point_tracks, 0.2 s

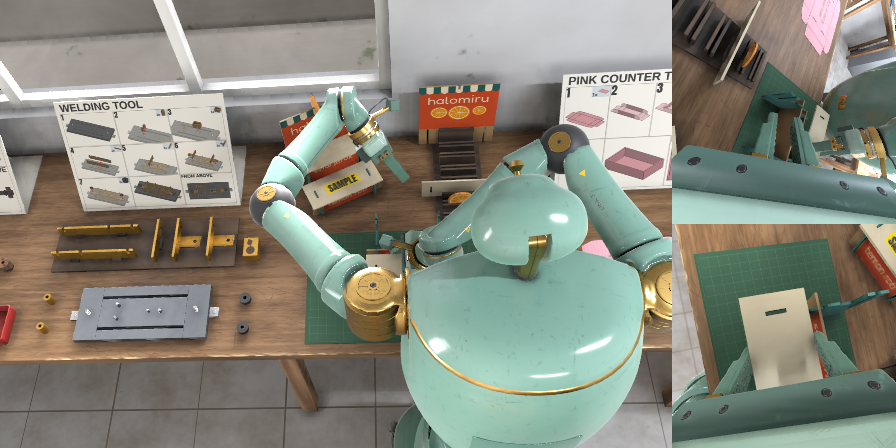R 135 102 1553, -33 29 90, 0 -95 31, 75. L 149 -113 1582, 64 69 33, 6 39 -92, 19. Base. Camera 1507, -10 -51 -86
0: (420.0, 255.4, 1.445)
1: (396.7, 290.2, 1.538)
2: (395.6, 248.5, 1.568)
10: (367.5, 134.2, 1.542)
11: (402.2, 175.9, 1.564)
12: (399.6, 170.3, 1.600)
base: (0.000, 0.000, 0.000)

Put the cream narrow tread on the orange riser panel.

0: (419.5, 261.1, 1.476)
1: (396.6, 293.1, 1.570)
2: (395.7, 255.6, 1.597)
10: (378.1, 134.0, 1.546)
11: (410.0, 175.4, 1.583)
12: (407.5, 167.5, 1.616)
